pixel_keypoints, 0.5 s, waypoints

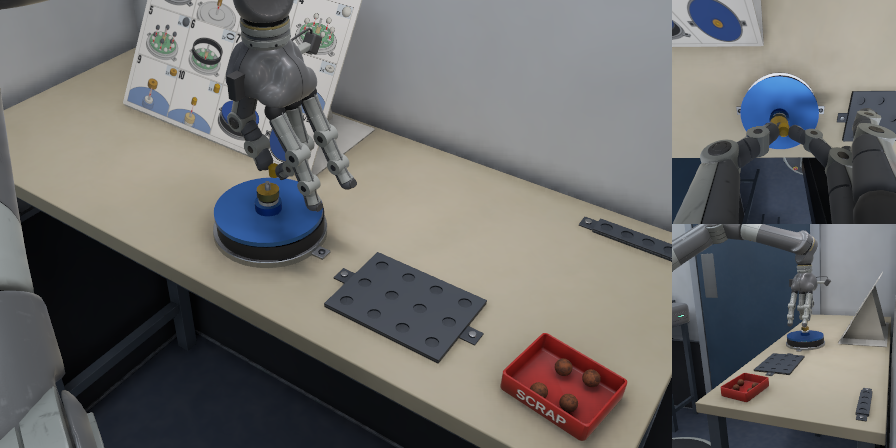R -84 -86 1055, 0 79 62, 78 38 -49, 11, tips 0 -19 175, 30 102 174, 0 16 177, -30 95 176. Camera 701, 0 -79 -61

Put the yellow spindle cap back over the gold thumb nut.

R424291501425406498436413503t500507498i500506496m500491496r500500500
